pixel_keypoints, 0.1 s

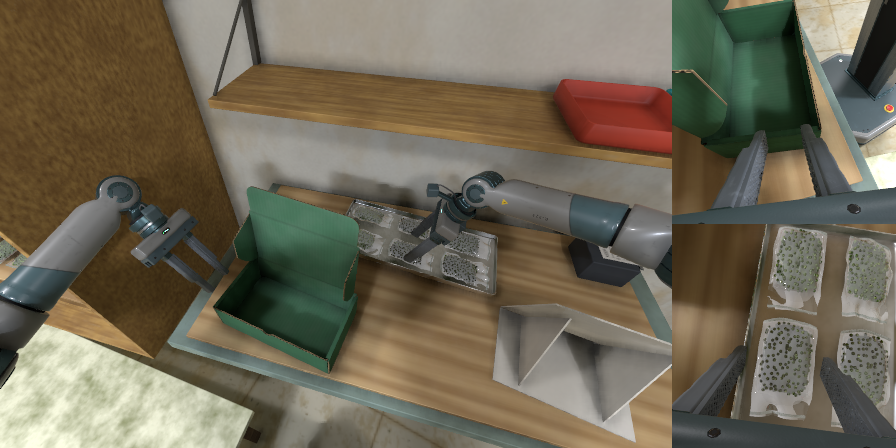R 218 59 839, -39 52 76, 37 -67 65, 88. L -280 127 690, 59 71 38, -40 67 -63, 40. Base. Head 0 46. Camera 1538, 0 -69 -72

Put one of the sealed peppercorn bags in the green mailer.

R603495513572548513579508511 L338528500 B500500500
